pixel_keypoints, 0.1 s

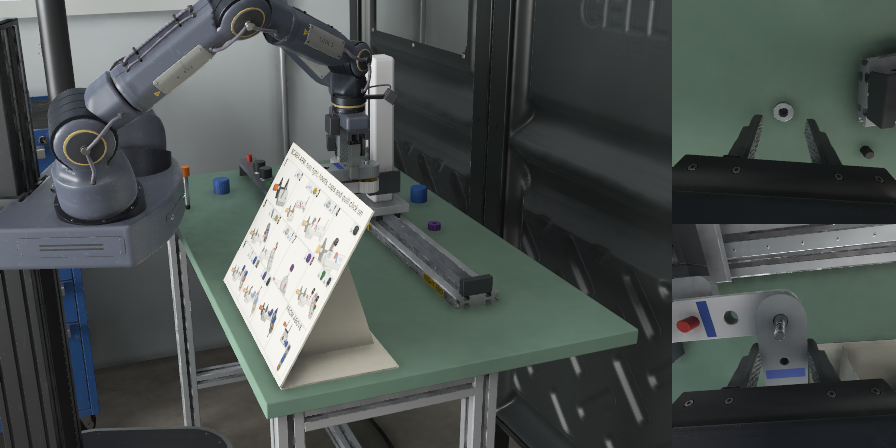R 26 -111 1695, 0 93 36, 33 34 -88, 49. L 24 -111 2083, 2 94 35, 8 34 -94, 50. Base. Camera 664, -2 -94 -34

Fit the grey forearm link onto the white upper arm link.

R512330500507410498517423504 L508362500 B500500500
